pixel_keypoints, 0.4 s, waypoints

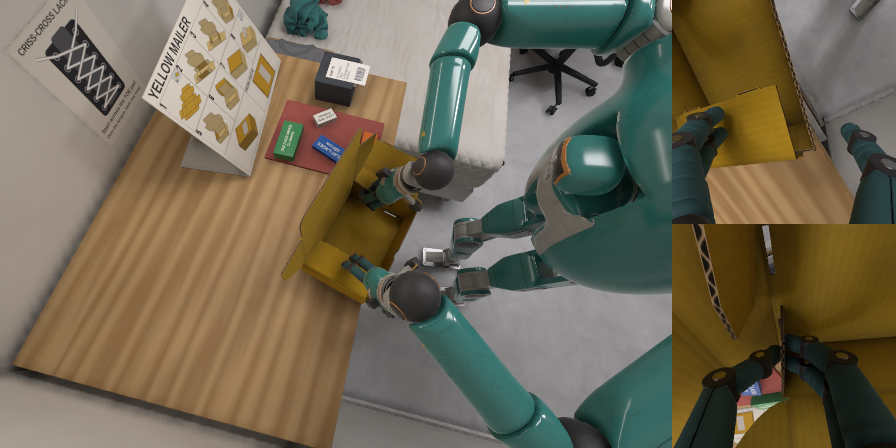R 80 -75 765, -42 10 90, -52 79 -32, 0, tips 0 -9 145, 12 5 146, -12 4 146. L 70 137 663, -18 14 97, 61 79 0, 118, tips 0 68 146, 12 -67 147, -12 -67 147. Base. Camera 741, 5 -34 -94

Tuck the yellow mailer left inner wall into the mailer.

R558441514532452513529461513t500524486i500480490m500481490 L554597493551605513509554475t500491501i500506501m500506501 B500500500
